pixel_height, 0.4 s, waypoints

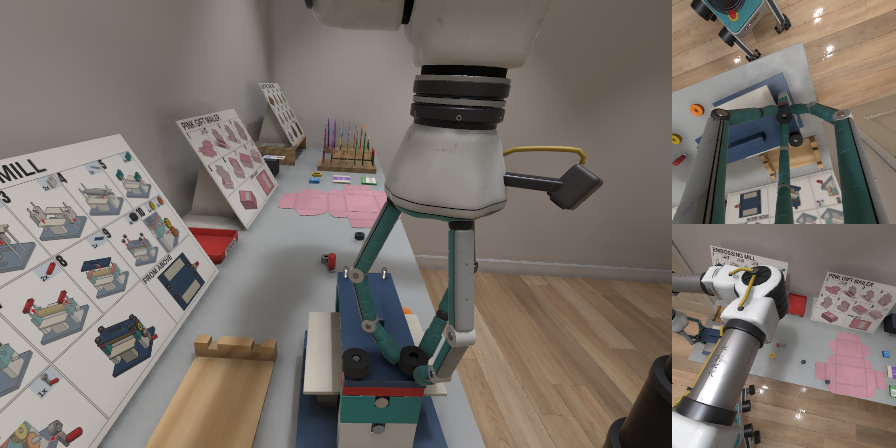R 81 225 240, 0 100 0, -78 0 -63, 20, tips 0 -16 199, 15 7 199, -14 8 199. Base. Camera 364, 2 38 92, 100 -5 0

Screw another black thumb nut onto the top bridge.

R412356138500620500485t500512496i483492493m515491494 B500500500
